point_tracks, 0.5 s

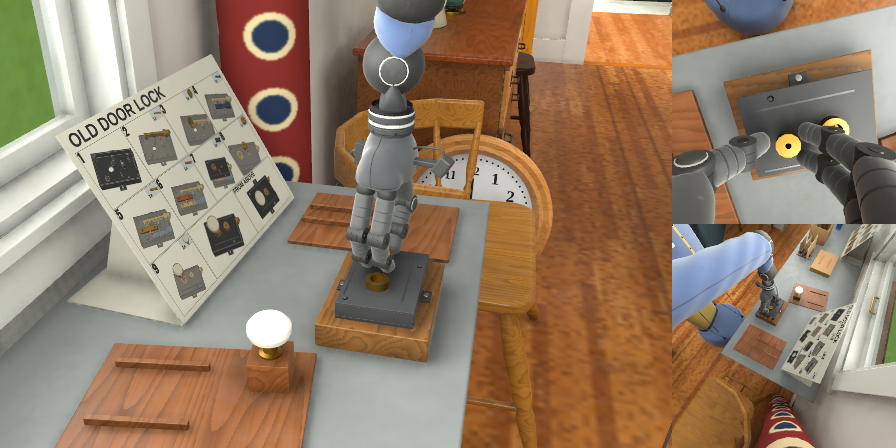R 70 35 974, 0 88 47, -50 40 -77, 29, tips 0 -27 177, 15 24 178, -15 25 178. Base. Camera 580, 0 -88 -47
0: (388.2, 169.6, 0.918)
1: (392.2, 240.5, 0.993)
2: (377.0, 255.5, 0.956)
3: (0.000, -0.027, 0.177)
4: (0.015, 0.024, 0.178)
5: (-0.015, 0.025, 0.178)
base: (0.000, 0.000, 0.000)

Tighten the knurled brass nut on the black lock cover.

0: (385.2, 168.9, 0.918)
1: (374.5, 239.7, 0.994)
2: (391.1, 255.3, 0.954)
3: (0.000, -0.026, 0.177)
4: (0.015, 0.025, 0.178)
5: (-0.015, 0.024, 0.178)
